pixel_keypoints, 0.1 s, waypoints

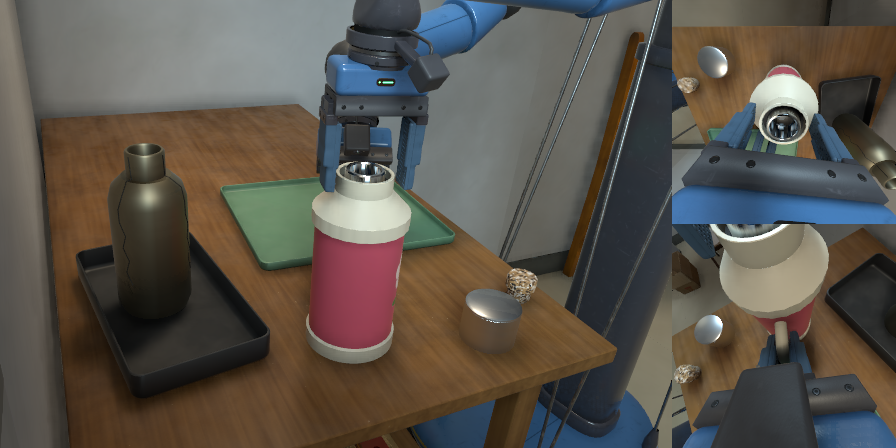R 24 -3 756, 1 96 -30, -100 -2 -9, 18. L 34 -52 639, -8 89 46, -97 4 -25, 76. Base. Camera 461, 7 -89 -46

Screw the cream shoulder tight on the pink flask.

R516366501525495499510494501 L542260500484427502575427498 B500500500
